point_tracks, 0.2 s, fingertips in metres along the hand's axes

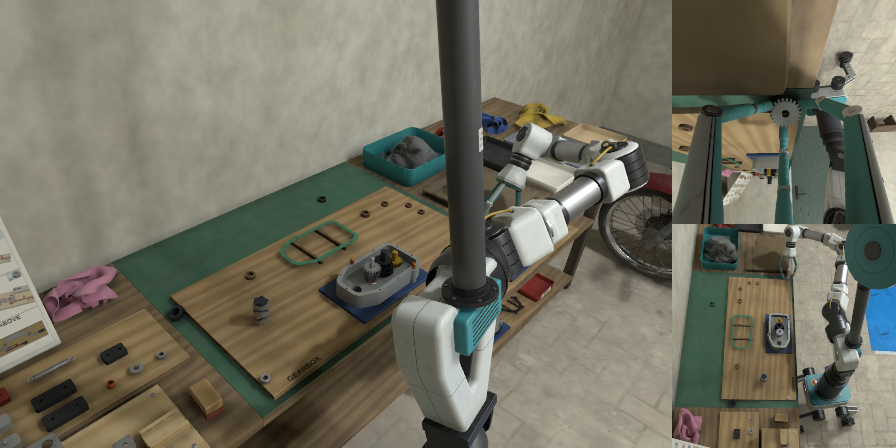R 435 20 1509, -42 90 14, 31 29 -91, 42, tips 0 -26 198, 26 15 199, -22 12 199. Base. Camera 872, 3 -83 -56
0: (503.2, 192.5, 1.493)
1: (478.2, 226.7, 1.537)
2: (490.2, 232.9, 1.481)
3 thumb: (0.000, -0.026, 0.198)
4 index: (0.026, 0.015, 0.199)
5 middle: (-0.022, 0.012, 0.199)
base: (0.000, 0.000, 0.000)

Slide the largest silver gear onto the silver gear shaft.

0: (503.3, 192.4, 1.492)
1: (479.7, 227.3, 1.530)
2: (488.6, 232.0, 1.488)
3 thumb: (0.000, -0.008, 0.193)
4 index: (-0.001, -0.001, 0.190)
5 middle: (0.003, -0.001, 0.190)
